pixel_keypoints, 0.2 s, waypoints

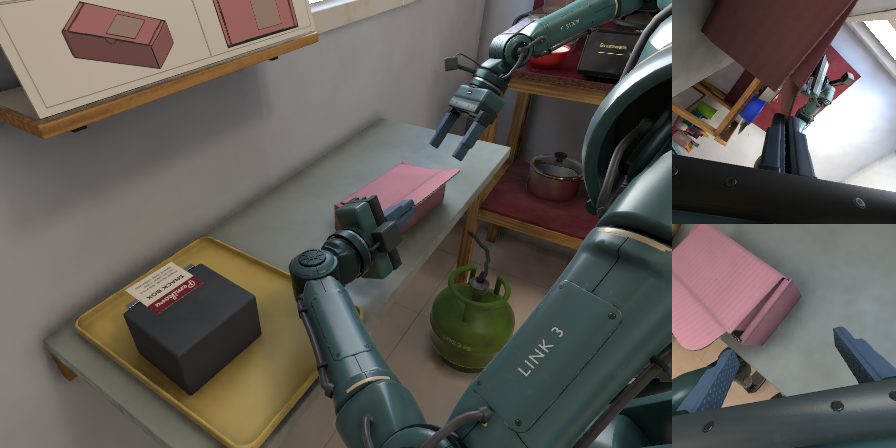R 221 -153 887, -51 83 22, -20 -37 91, 99. L 109 -23 699, 65 -45 61, -36 -89 -27, 2. Base. Camera 475, -2 -82 -58

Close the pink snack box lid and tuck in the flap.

R642309518625399505592380506 L520532502565470503570485501 B500500500
